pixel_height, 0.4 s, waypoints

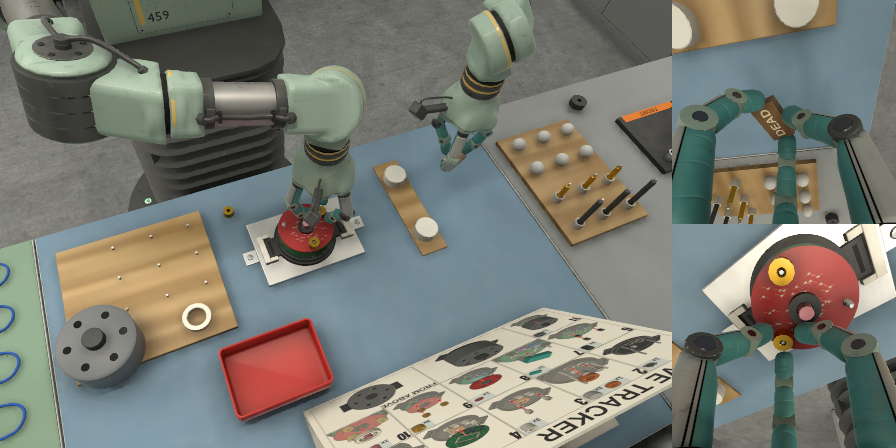R 29 659 419, 0 100 0, -77 0 64, 23, tips 0 -20 146, 17 10 146, -17 10 146. L 255 640 538, 0 100 0, -70 1 72, 27, tips 0 7 146, 27 -12 148, -26 -11 148. Base. Camera 721, 7 86 51, 100 -8 0

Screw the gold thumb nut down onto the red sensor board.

R320208059500500500501t500500500i500500500m500500500 L450150080500500500485t500497499i479505493m521505492 B500500500
